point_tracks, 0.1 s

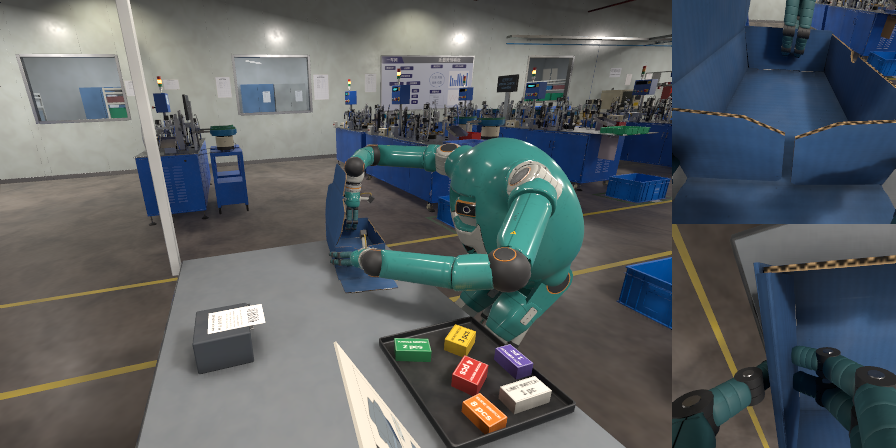R 52 11 1344, -6 92 39, 12 40 -91, 7, tips 0 -11 143, 12 12 144, -12 13 144. L 74 101 1125, -12 1 99, 99 -8 12, 126, tips 0 92 134, 12 -88 137, -12 -86 139. Base. Camera 1304, -3 -94 -33
0: (351.1, 196.1, 1.297)
1: (348.1, 224.3, 1.356)
2: (349.1, 227.2, 1.332)
3: (0.000, -0.011, 0.143)
4: (0.012, 0.012, 0.144)
5: (-0.012, 0.013, 0.144)
10: (365.6, 257.8, 1.006)
11: (380.2, 252.5, 1.133)
12: (335.4, 256.4, 1.116)
13: (0.000, 0.092, 0.134)
14: (0.012, -0.088, 0.137)
15: (-0.012, -0.086, 0.139)
base: (0.000, 0.000, 0.000)

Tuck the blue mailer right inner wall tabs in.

0: (351.5, 196.9, 1.293)
1: (348.2, 225.1, 1.352)
2: (349.0, 227.4, 1.334)
3: (0.000, 0.006, 0.134)
4: (0.012, 0.000, 0.139)
5: (-0.012, -0.002, 0.138)
10: (365.7, 257.8, 1.008)
11: (380.3, 252.5, 1.136)
12: (335.6, 256.4, 1.119)
13: (0.000, 0.080, 0.142)
14: (0.012, -0.084, 0.140)
15: (-0.012, -0.067, 0.147)
